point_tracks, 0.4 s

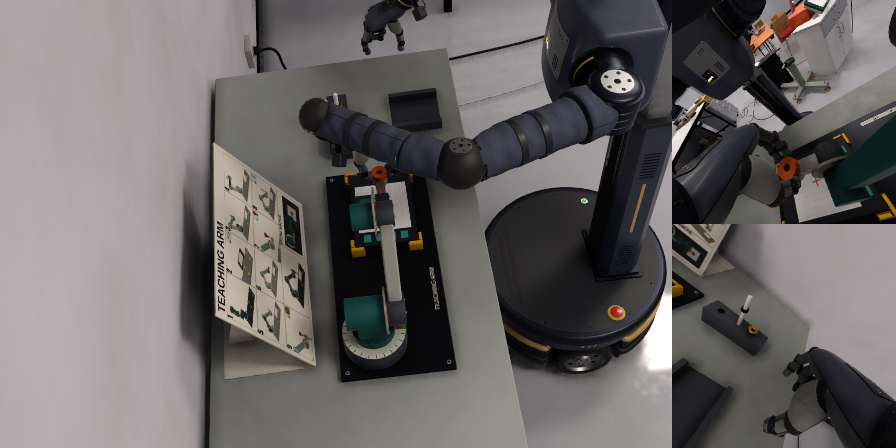R 115 -430 2124, 11 58 81, -99 12 5, 44, tips 15 5 126, 15 84 125, 6 44 74, -10 40 66, -22 39 60. L 91 -113 1854, 12 58 81, -97 25 -3, 30, tips 20 -25 124, 24 -70 125, 5 -69 125, -10 -43 56, -22 -41 51. Base. Camera 1625, -12 -57 -81
0: (378.5, 9.3, 2.027)
1: (395.2, 45.5, 2.122)
2: (369.0, 49.0, 2.126)
3: (0.015, 0.005, 0.126)
4: (0.015, 0.084, 0.125)
5: (0.006, 0.044, 0.074)
6: (-0.010, 0.040, 0.066)
7: (-0.022, 0.039, 0.060)
10: (372.7, 133.2, 1.757)
11: (366.2, 173.1, 1.853)
12: (388.7, 167.4, 1.855)
13: (0.020, -0.025, 0.124)
14: (0.024, -0.070, 0.125)
15: (0.005, -0.069, 0.125)
16: (-0.010, -0.043, 0.056)
17: (-0.022, -0.041, 0.051)
base: (0.000, 0.000, 0.000)

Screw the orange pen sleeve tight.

0: (369.9, 11.9, 2.010)
1: (384.0, 48.7, 2.106)
2: (363.9, 51.4, 2.109)
3: (0.015, 0.016, 0.125)
4: (0.015, 0.073, 0.125)
6: (-0.010, 0.040, 0.067)
7: (-0.021, 0.039, 0.060)
10: (372.8, 132.8, 1.757)
11: (369.2, 179.8, 1.841)
12: (385.3, 160.2, 1.867)
13: (0.016, -0.018, 0.124)
14: (0.024, -0.075, 0.125)
15: (0.005, -0.075, 0.125)
16: (-0.010, -0.041, 0.061)
17: (-0.022, -0.039, 0.056)
